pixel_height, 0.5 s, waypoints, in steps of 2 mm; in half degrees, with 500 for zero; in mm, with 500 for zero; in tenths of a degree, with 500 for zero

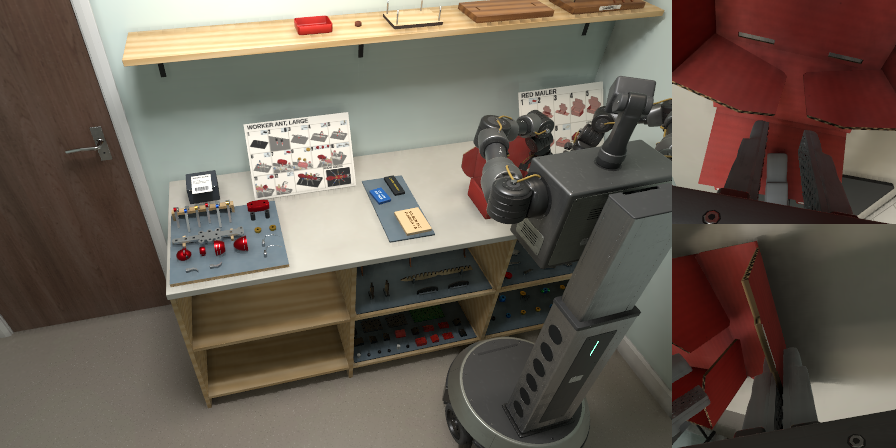R 892 1176 1580, -40 88 -24, 87 45 20, 2. L 817 1146 1558, 38 92 8, -21 0 98, 25. Base. Camera 2037, 0 66 75, 100 0 0

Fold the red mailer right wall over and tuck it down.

R558181430500500500498 L544184430499497499500 B500500500
